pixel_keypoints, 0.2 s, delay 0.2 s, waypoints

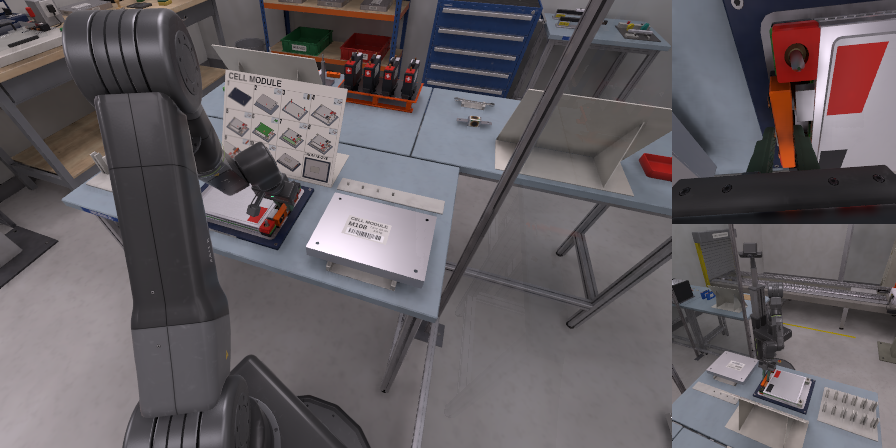R -146 -54 900, 13 37 92, -94 -25 23, 21. Base. Head -50 48. Camera 667, 0 -67 -74

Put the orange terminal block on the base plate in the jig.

R436444502453473505446471500 B500500500 E503500
